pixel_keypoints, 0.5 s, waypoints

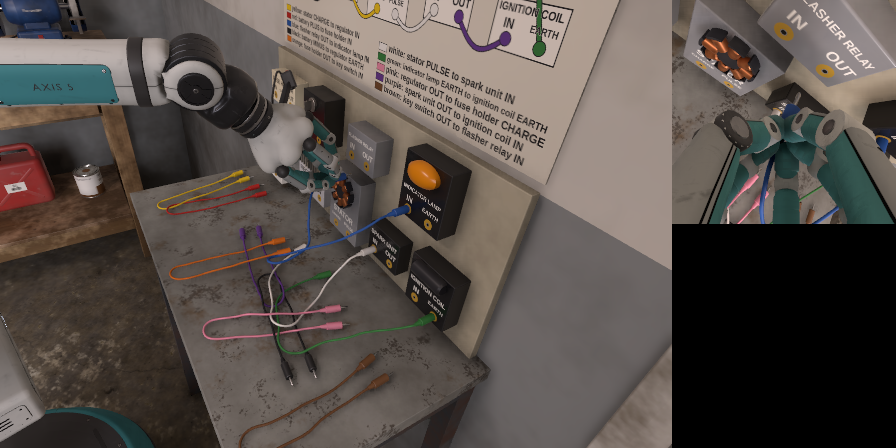R -13 -81 673, 61 39 68, 33 66 -68, 5, tips 0 -10 147, 9 -3 145, 6 8 146, -5 11 146, -10 -4 146. Base. Camera 553, 5 -80 -59

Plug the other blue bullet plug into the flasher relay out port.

R448355510498412502502423506t500510500i494502503m495493503r504492503l508503503 B500500500
